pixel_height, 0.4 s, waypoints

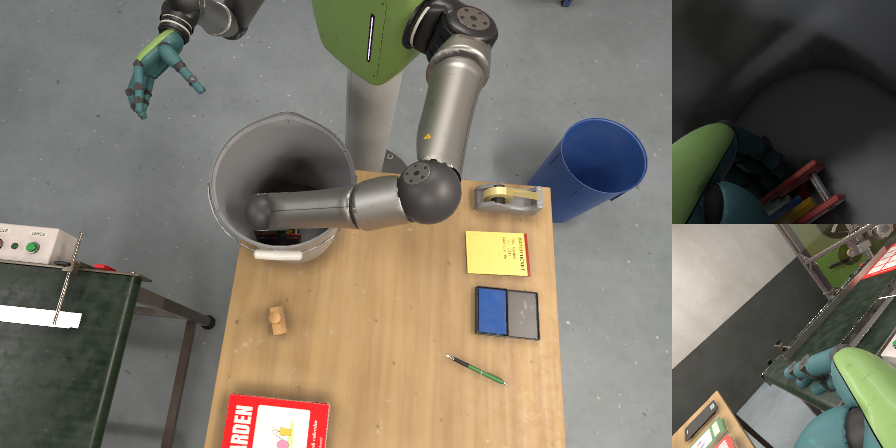R -318 712 496, 41 21 -89, -90 -6 -43, 96, tips 15 -12 123, 21 106 124, 4 106 125, -13 107 122, -28 104 102. L -126 997 330, -3 95 -30, -3 -30 -95, 33, tips 15 -23 124, 21 -71 125, 4 -71 125, -12 -70 122, -28 -71 109. Camera 1027, 0 95 32, 100 0 0

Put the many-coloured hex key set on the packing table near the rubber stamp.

R169097315t500502501i500498501m500497500r500497500l500498501 L283226034500500500486t502472491i500517496m500509498r501505498l500503500
